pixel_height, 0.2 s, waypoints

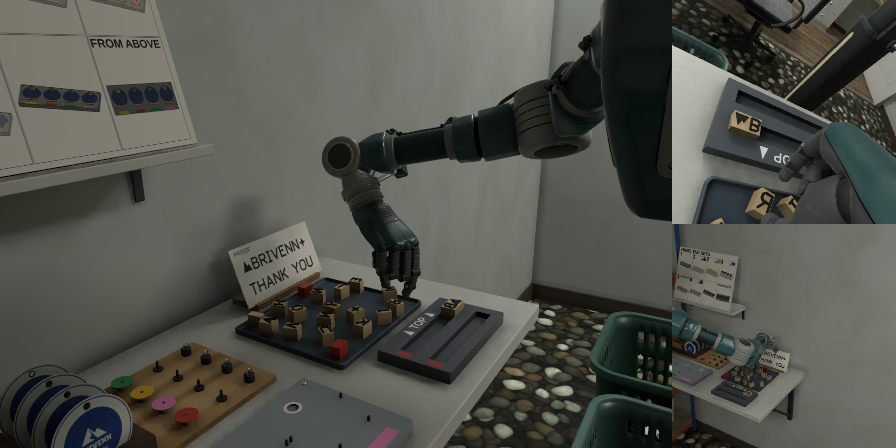R 89 354 825, 0 100 0, 59 0 -80, 19, tips 15 23 124, 15 71 125, 7 43 74, -10 41 65, -21 39 59. Base. Camera 412, -1 29 96, 100 3 0

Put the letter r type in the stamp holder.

R395289047500499500499t500501500i501498500m500500500r500500500l500500500 B500500500
